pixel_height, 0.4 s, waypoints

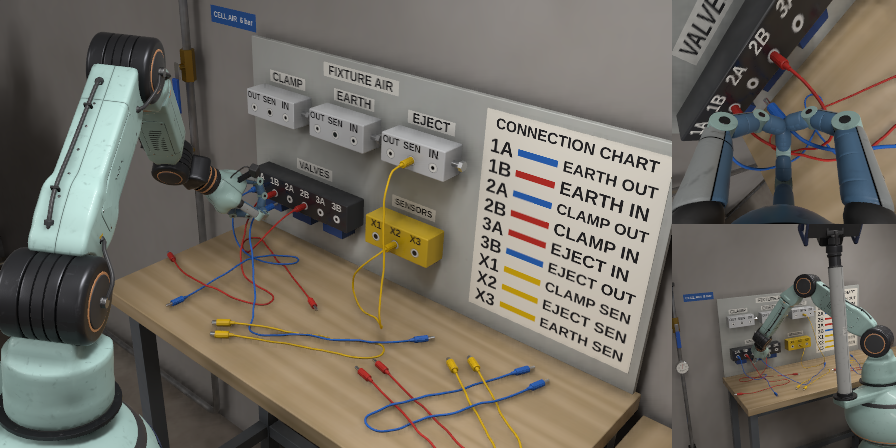R -155 747 1510, 64 63 43, -31 73 -61, 1, tips 0 -7 130, 9 4 133, -8 4 133. Base. Camera 880, 0 46 89, 100 0 0

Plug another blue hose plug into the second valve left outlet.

R271206132501498500499t500503498i490496493m510496493 B500500500
